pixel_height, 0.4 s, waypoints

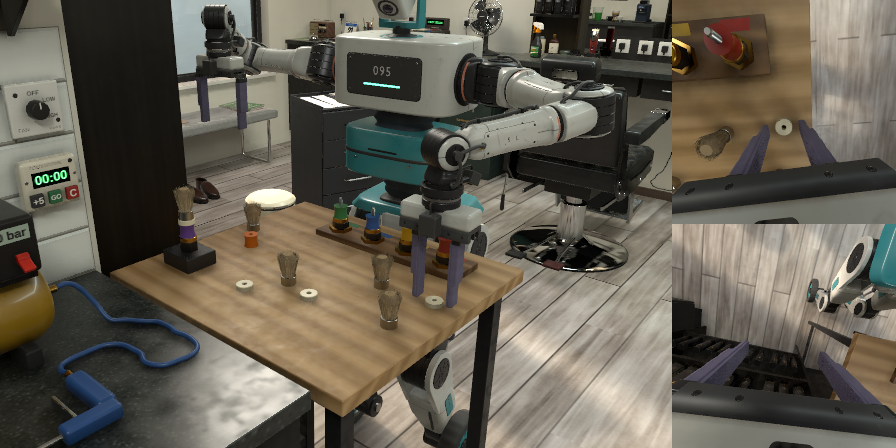R -295 362 1635, 0 100 0, 80 0 -61, 128. L 174 519 973, 0 100 0, 80 0 -61, 54. Base. Camera 542, 0 37 93, 100 0 0

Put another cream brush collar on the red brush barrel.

R222120180 L434297015500500500500
